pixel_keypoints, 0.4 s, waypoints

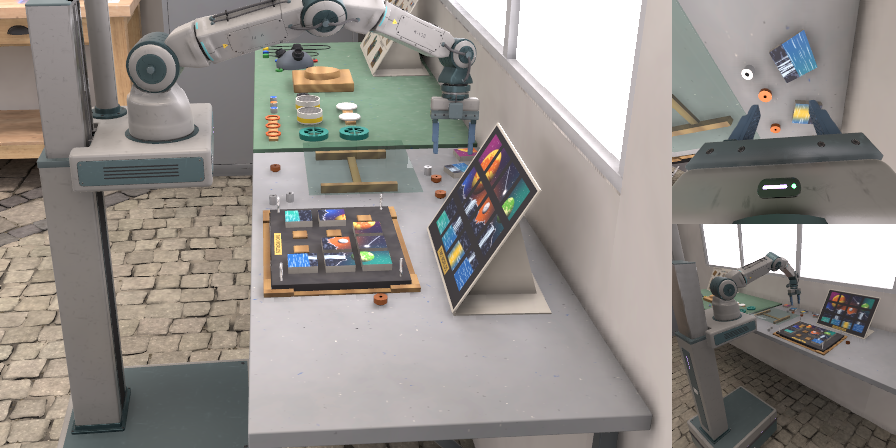R 278 -179 2187, -1 97 25, 100 3 -6, 70. Base. Camera 822, 0 -91 -41

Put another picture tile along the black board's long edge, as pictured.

R621315525606391516640385530 B500500500
